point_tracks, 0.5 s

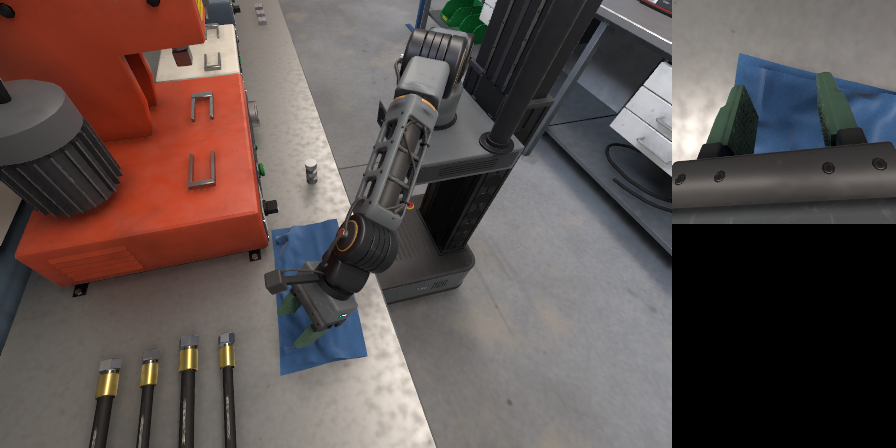R -64 166 533, -57 73 39, -53 -68 50, 52. Camera 578, 1 -60 -80
0: (337.8, 274.7, 0.487)
1: (307.1, 340.9, 0.515)
2: (287.0, 304.9, 0.551)

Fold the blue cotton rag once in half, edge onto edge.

0: (337.9, 297.5, 0.485)
1: (301.6, 356.3, 0.516)
2: (288.6, 332.9, 0.539)
